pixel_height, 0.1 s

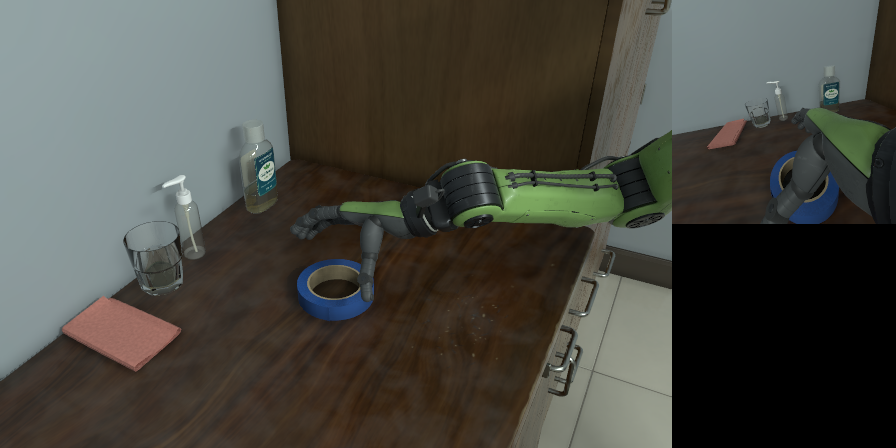R -33 527 699, -61 71 -35, -60 -13 79, 96, tips 15 -32 110, 21 128 108, 4 128 110, -13 128 106. Camera 596, -2 55 84, 100 4 0

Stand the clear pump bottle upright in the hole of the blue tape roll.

R322265075503502495500t499499499i500499501m500500500r500500500
